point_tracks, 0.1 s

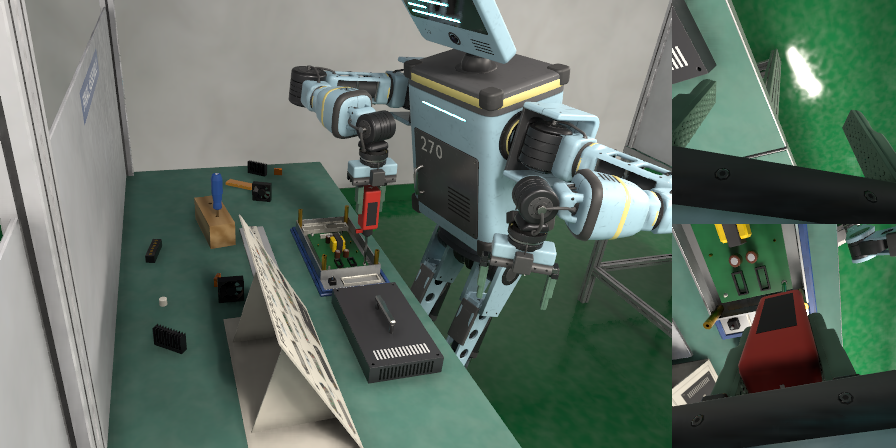R 82 -41 1417, -5 88 47, 95 -10 30, 42. L 343 142 1113, -6 89 45, 97 16 -19, 110. Base. Camera 806, 6 -88 -46
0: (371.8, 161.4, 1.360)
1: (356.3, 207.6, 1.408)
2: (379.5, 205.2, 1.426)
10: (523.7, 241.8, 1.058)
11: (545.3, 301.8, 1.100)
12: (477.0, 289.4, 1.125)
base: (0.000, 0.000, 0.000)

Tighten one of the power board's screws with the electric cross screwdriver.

0: (371.9, 160.6, 1.360)
1: (358.6, 206.9, 1.407)
2: (377.9, 204.7, 1.423)
10: (523.5, 241.9, 1.058)
11: (545.1, 301.8, 1.100)
12: (476.8, 289.4, 1.125)
